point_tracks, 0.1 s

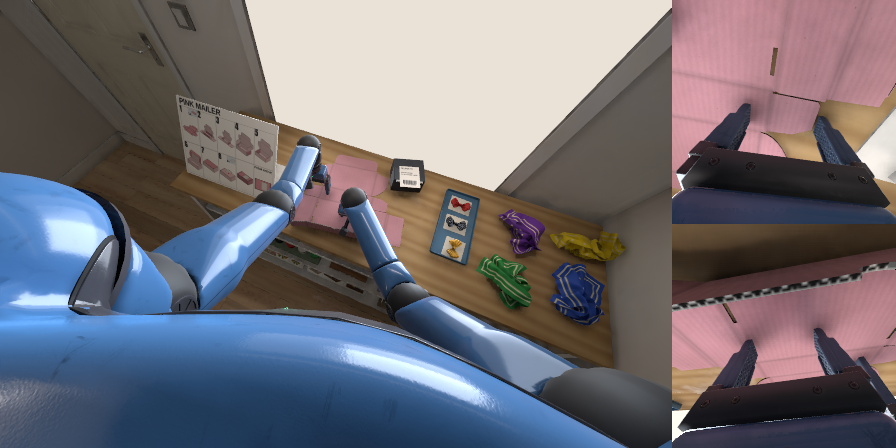R 69 -33 930, 8 16 98, -97 -20 11, 80. L -80 -145 995, 4 48 88, -97 -21 15, 89. Camera 824, 0 -47 -88
0: (353.0, 207.2, 0.812)
1: (366.1, 217.0, 0.924)
2: (340.3, 211.7, 0.935)
10: (311.7, 167.2, 0.889)
11: (302.5, 184.7, 1.003)
12: (328.2, 189.8, 0.986)

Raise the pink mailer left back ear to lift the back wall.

0: (352.9, 208.3, 0.818)
1: (365.9, 217.9, 0.931)
2: (340.2, 212.6, 0.942)
10: (312.3, 167.2, 0.891)
11: (303.1, 184.7, 1.005)
12: (328.7, 189.7, 0.988)
